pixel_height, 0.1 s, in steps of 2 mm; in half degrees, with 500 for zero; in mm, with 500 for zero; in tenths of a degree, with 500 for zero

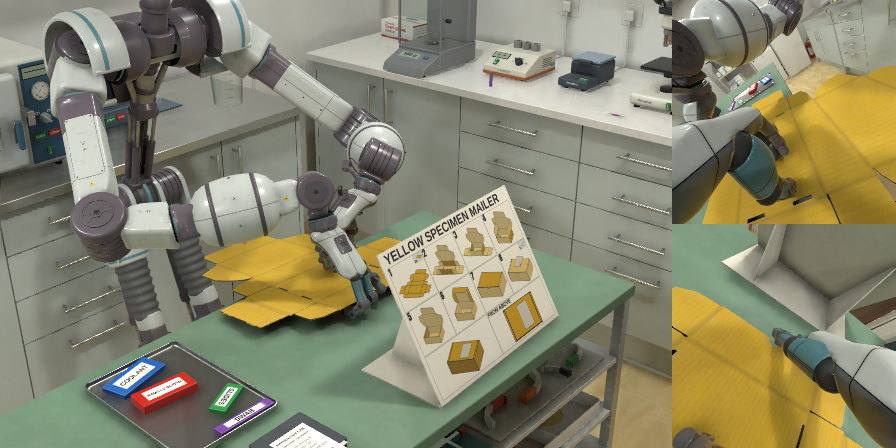R -21 1006 1767, -22 96 15, 67 26 -69, 0, tips 83 118 99, 33 101 130, 6 106 138. L -19 992 1931, -4 100 -5, 65 7 75, 41, tips 21 -28 153, 29 -89 155, 6 -89 154. Base. Camera 1905, -1 42 91, 100 2 0

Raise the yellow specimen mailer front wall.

R337298449500500500500t500500500i500500500m500500500 L337261453500500500501t500500500i500500500m500500500 B500500500
